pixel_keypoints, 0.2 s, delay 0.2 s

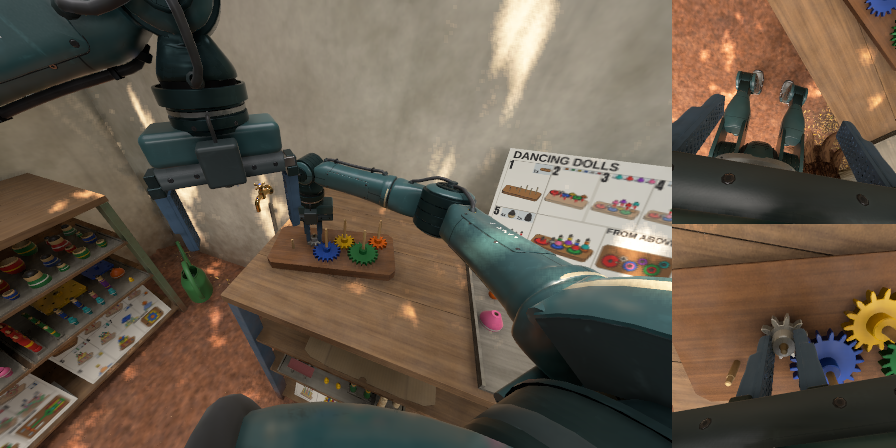R -64 35 652, 0 78 62, 100 -1 1, 21. L -112 2 279, 0 78 62, 92 -24 30, 110. Base. Camera 486, 0 -78 -62

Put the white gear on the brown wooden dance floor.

R475465500468517500486517500 L377349500
